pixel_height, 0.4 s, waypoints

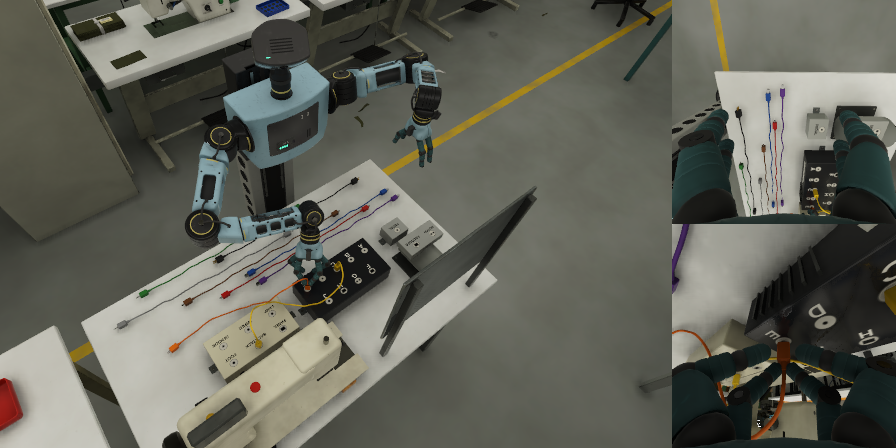R -20 1201 594, -2 85 -53, 100 0 -3, 20, tips 19 -19 109, 19 18 108, -19 9 132, -19 -9 132. L 319 1030 1004, 0 100 0, 61 0 -79, 112, tips 19 66 131, 19 -66 131, -19 -66 131, -19 66 131. Base. Camera 1306, 5 83 56, 100 -6 0

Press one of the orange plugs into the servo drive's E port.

R307278098500500500501t500500500i500500501m500499498r500503497 L411148276 B500500500
